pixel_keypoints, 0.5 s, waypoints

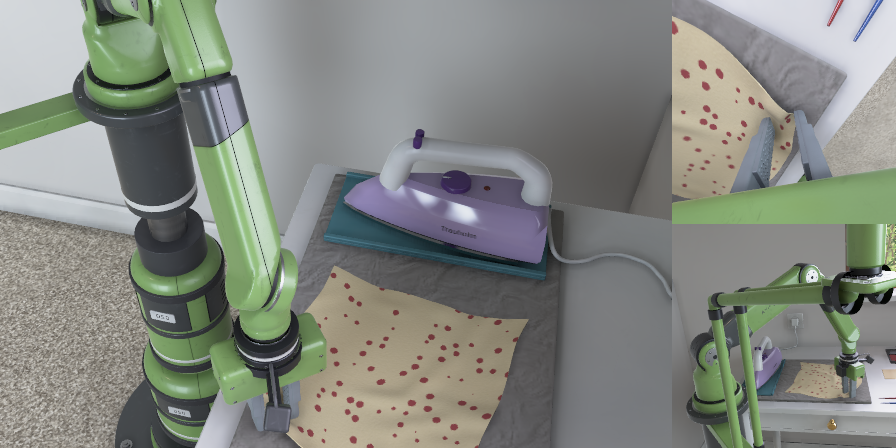R -68 217 857, 0 71 70, -91 29 -29, 27. Camera 769, 0 -71 -70

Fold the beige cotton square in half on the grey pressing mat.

R433693502451780499428794505
